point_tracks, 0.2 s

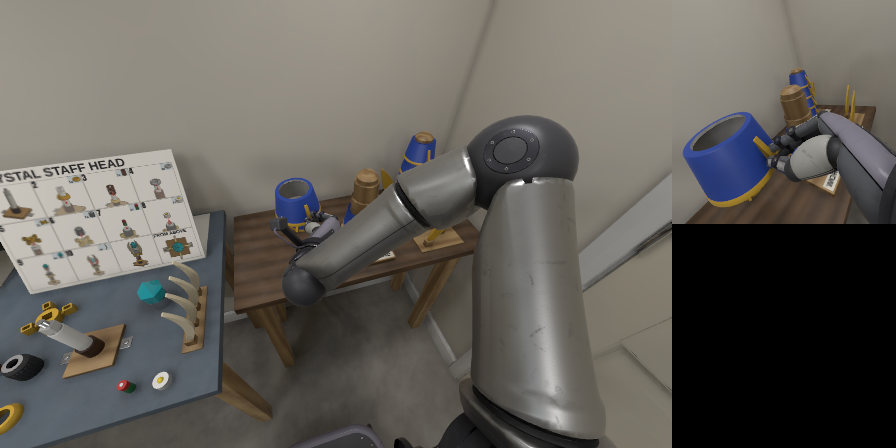R -52 -12 553, -48 -29 83, 85 -39 35, 1, tips 12 30 104, 20 44 106, 5 45 105, -9 36 47. Base. Head -15 46. Camera 628, 0 -69 -72
0: (338.1, 235.6, 0.454)
1: (307.1, 219.4, 0.549)
2: (315.6, 215.6, 0.557)
3: (0.012, 0.030, 0.104)
4: (0.020, 0.044, 0.106)
5: (0.005, 0.045, 0.105)
6: (-0.009, 0.036, 0.047)
base: (0.000, 0.000, 0.000)
head: (-0.262, 0.802)

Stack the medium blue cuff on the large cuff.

0: (345.0, 227.0, 0.445)
1: (314.8, 210.4, 0.542)
2: (323.0, 207.3, 0.549)
3: (0.019, 0.070, 0.078)
4: (0.013, 0.020, 0.092)
5: (0.004, 0.027, 0.093)
